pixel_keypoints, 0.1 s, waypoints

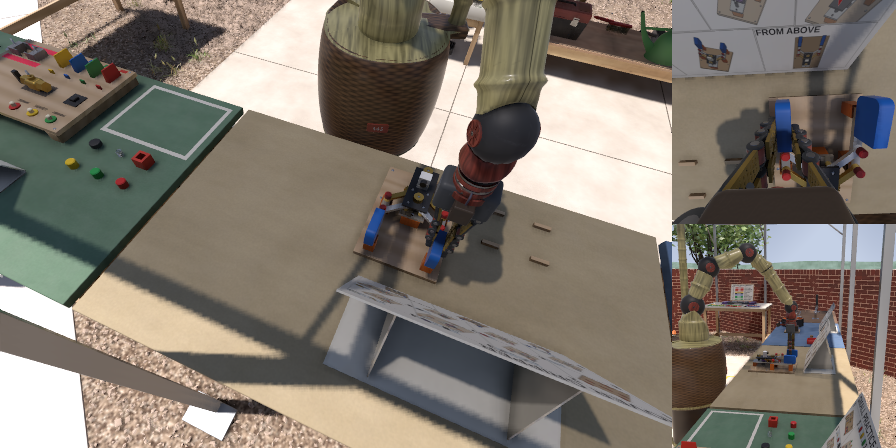R 205 34 658, -3 55 83, -92 -34 19, 19. Base. Camera 1501, 4 -55 -83

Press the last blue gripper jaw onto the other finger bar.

R622469500608527501594520498 B500500500
